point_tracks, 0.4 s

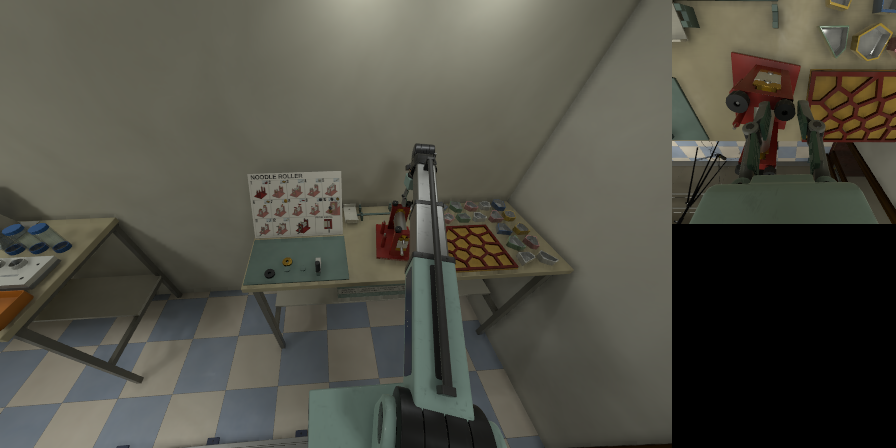R 321 -94 985, 0 72 69, 99 -8 8, 35. Base. Camera 791, 0 -72 -69
0: (414.8, 177.9, 0.902)
1: (402.1, 201.9, 0.983)
2: (414.2, 201.0, 0.987)
base: (0.000, 0.000, 0.000)

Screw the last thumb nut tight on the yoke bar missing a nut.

0: (414.7, 177.9, 0.902)
1: (405.8, 204.8, 0.968)
2: (410.3, 198.3, 1.001)
